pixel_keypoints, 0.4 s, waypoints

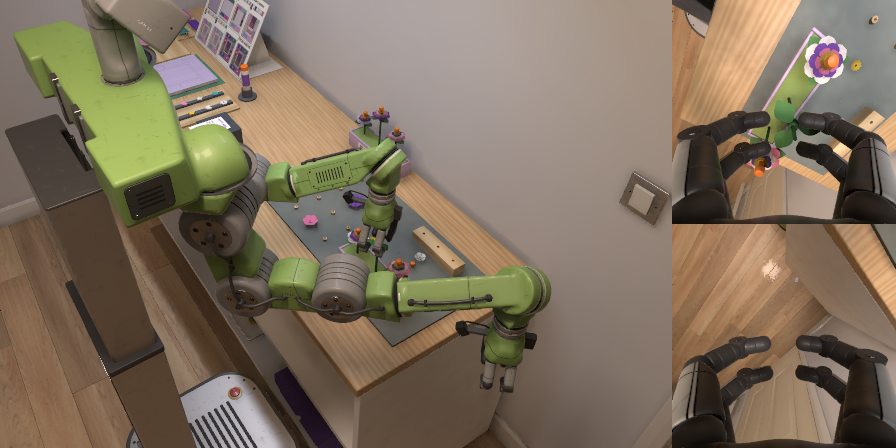R 308 292 1164, 0 72 69, 19 -68 71, 24, tips 19 -20 130, 18 20 131, -18 20 130, -18 -20 130. L 100 49 1413, 0 72 69, 42 -63 65, 27, tips 18 21 130, 18 -22 130, -18 -22 131, -18 22 131. Base. Camera 1180, 0 -72 -69

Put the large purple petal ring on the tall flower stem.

R667666500655737498655704502t500500500i500499500m500500500r500500500 L545458484546504487537526483t500500500i500500500m500500500r500500500 B500500500
